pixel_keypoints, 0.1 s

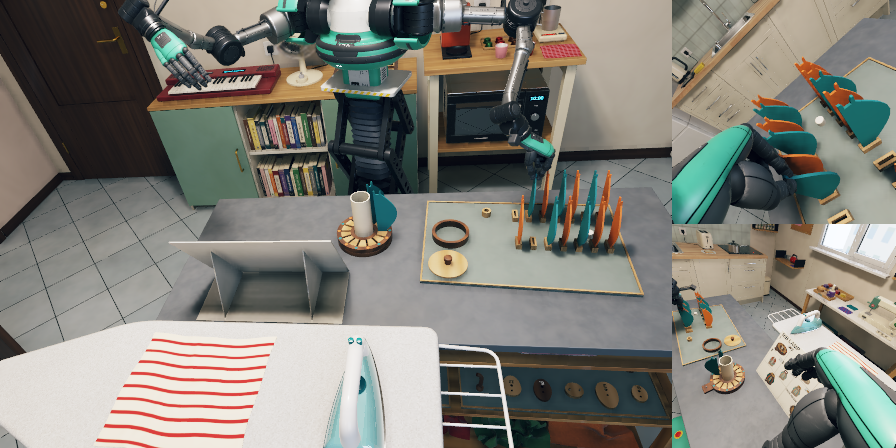R -363 -405 1230, 50 53 68, 45 52 -73, 96, tips 15 -12 123, 21 106 124, 4 106 125, -13 107 122, -28 104 102. L 582 -140 1331, 13 76 64, -97 -4 24, 0, tips 15 -39 125, 16 -54 126, 6 -44 70, -10 -40 62, -21 -39 56. Base. Camera 1764, -13 -76 -63

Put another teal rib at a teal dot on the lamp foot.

R332220500t500500500i500500500m500500500r500500500 L704372499t501492498i501507498m500500498r500500498l500499498 B500500500
